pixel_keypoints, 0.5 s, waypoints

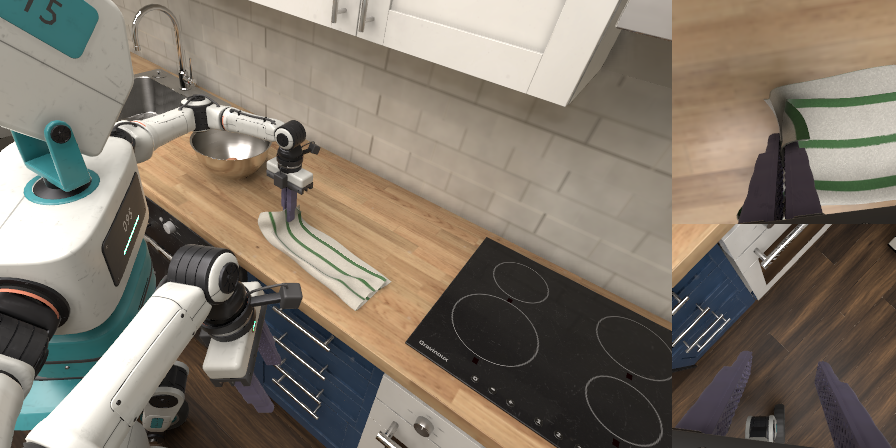R -105 244 622, 17 73 67, -5 68 -73, 64. L -137 -24 1164, -9 77 64, 78 45 -43, 4. Camera 795, 11 -76 -64

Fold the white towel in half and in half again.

R407671500 L468418429469477434460470436
